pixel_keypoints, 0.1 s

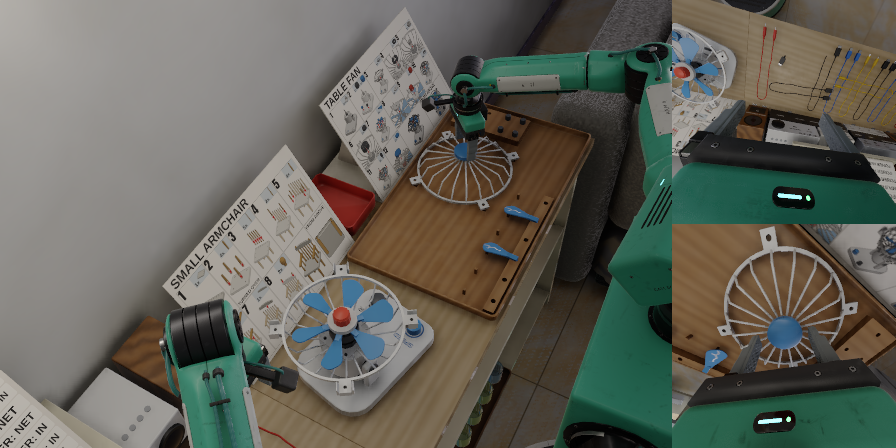R 314 -192 1717, 10 63 77, -23 -73 64, 69. L -130 259 970, 10 64 76, -47 71 -53, 110. Base. Camera 1322, -10 -64 -76

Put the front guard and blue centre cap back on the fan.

R629332506 L386718500 B500500500
